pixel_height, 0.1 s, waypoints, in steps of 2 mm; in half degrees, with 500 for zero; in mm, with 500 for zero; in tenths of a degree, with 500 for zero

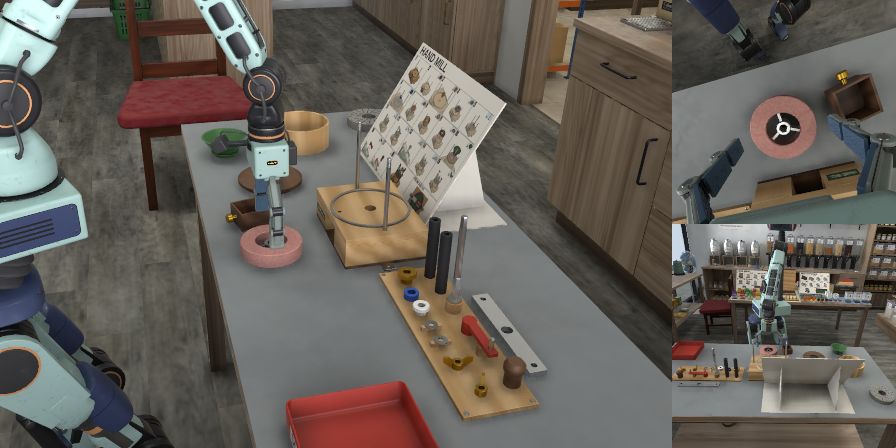R -111 668 1170, 0 100 0, -27 0 96, 134. Base. Camera 1521, 1 49 87, 100 -2 0

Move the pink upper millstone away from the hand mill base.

R269231422
